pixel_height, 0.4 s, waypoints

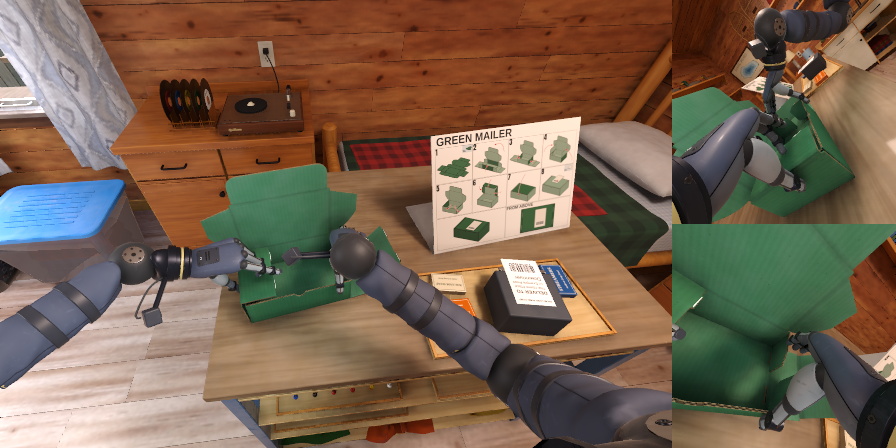R 7 563 421, -1 100 10, -3 -10 99, 96, tips 16 -19 119, 21 113 120, 4 113 122, -12 114 118, -29 111 98. L -171 543 368, 42 87 25, -86 47 -19, 65, tips 15 5 125, 23 -99 127, 6 -51 124, -10 -41 62, -22 -39 56. Base. Head -12 46. Camera 633, 0 72 70, 100 0 0

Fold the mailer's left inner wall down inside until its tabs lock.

R339266058495500499500t501501500i501485505m500500500r500500500l500500500 L256280071493496526496t500496500i500499500m500499500r500500501l500500500 B500500500
